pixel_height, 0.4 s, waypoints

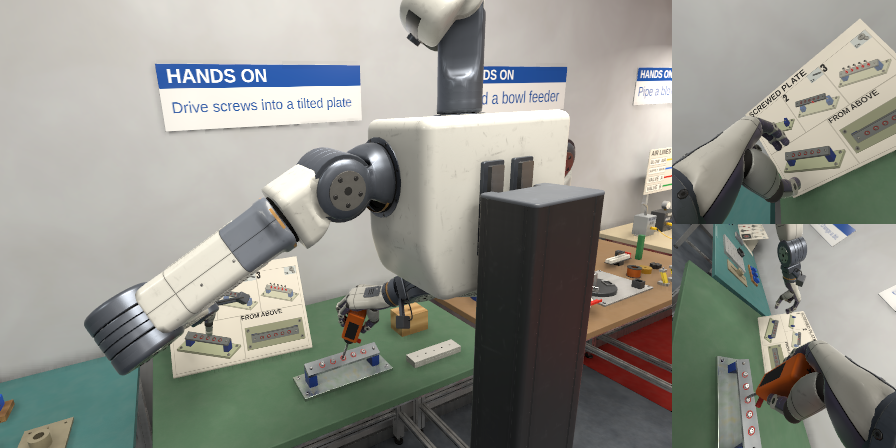R 20 496 876, -24 88 42, -93 -33 16, 35, tips 20 23 124, 21 73 126, 3 73 126, -12 64 121, -28 68 109. L -375 506 945, -16 91 39, 32 42 -85, 50, tips 15 -14 124, 23 -79 126, 6 -79 125, -10 -40 66, -21 -39 59. Base. Camera 701, -1 26 97, 100 5 0

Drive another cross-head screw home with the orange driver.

R354323206500500500485t499543481i500473491m501486494r500498500l500500500 L207321195500500500501t500500500i500500500r500500499l500500500 B500500500
